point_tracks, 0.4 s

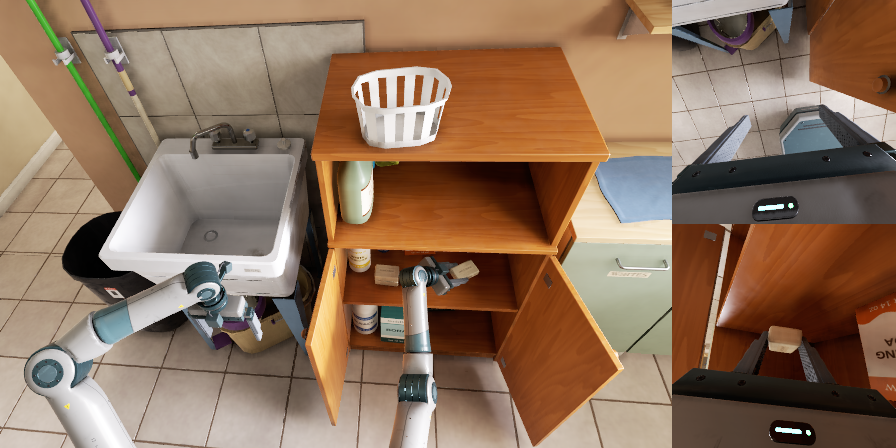R 439 176 1520, 75 2 66, -43 -75 51, 55. L -275 293 1142, 8 64 76, 99 2 -13, 128. Camera 1385, -9 -64 -76
0: (438.0, 274.3, 1.441)
1: (463.9, 280.9, 1.501)
2: (451.8, 263.8, 1.539)
10: (219.6, 310.5, 1.051)
11: (259.3, 333.8, 1.133)
12: (206.4, 330.6, 1.152)

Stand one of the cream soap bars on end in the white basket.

0: (438.3, 272.4, 1.447)
1: (463.8, 280.4, 1.505)
2: (455.9, 264.1, 1.535)
10: (219.6, 310.6, 1.051)
11: (259.4, 333.8, 1.132)
12: (206.4, 330.7, 1.152)
